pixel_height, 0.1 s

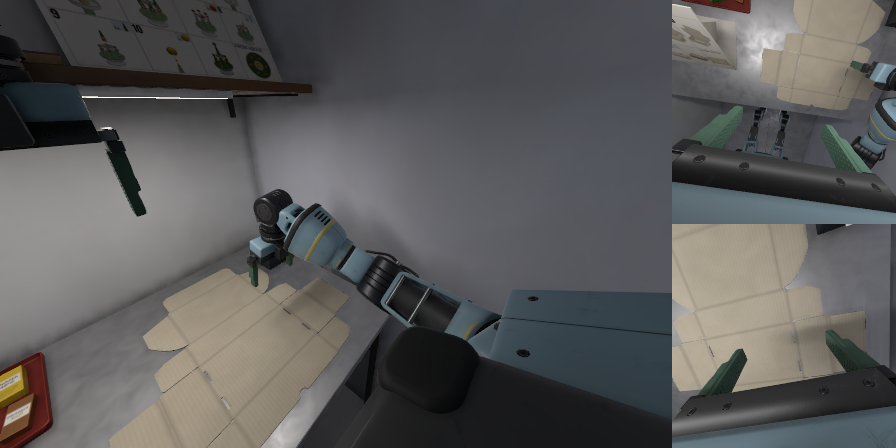R -180 424 499, -16 99 5, 62 5 79, 110. L -280 107 202, 0 100 0, 67 0 74, 110. Base. Head -48 28. Camera 580, 0 48 88, 100 0 0

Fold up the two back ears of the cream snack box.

R272270157500500500500 L059221473500500500500 B509482499
